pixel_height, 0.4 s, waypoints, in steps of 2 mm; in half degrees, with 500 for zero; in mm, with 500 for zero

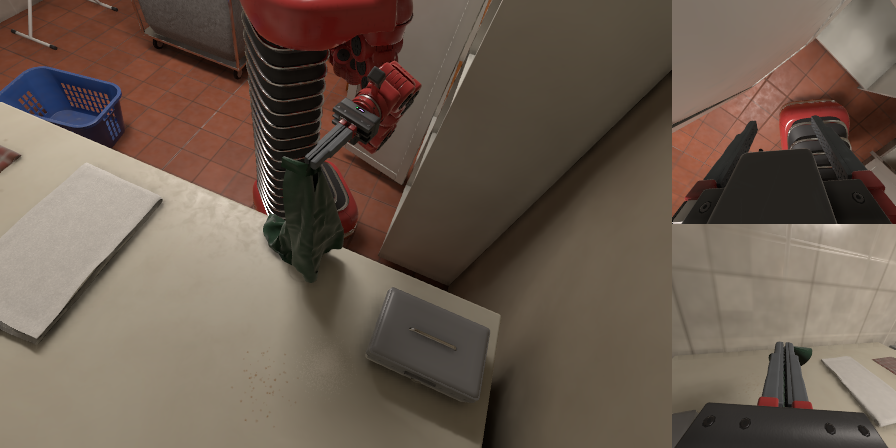R 18 455 410, -62 9 -78, -79 1 62, 2. L 335 1053 1437, 0 100 0, 38 0 -92, 80. Camera 1750, 10 84 53, 99 -12 0

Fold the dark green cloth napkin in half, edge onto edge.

R266155658499514501501 L379086349
